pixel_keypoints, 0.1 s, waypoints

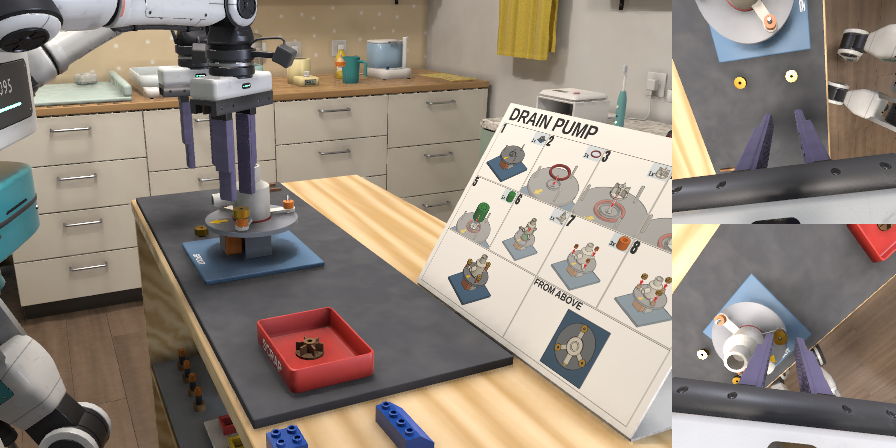R -145 -52 1002, 0 95 32, -51 27 -82, 33. L -239 -116 1224, 0 95 32, -92 13 -38, 34. Camera 416, 0 -95 -32

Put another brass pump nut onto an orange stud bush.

R387319467400437473383452462 L363303500353405499382401500
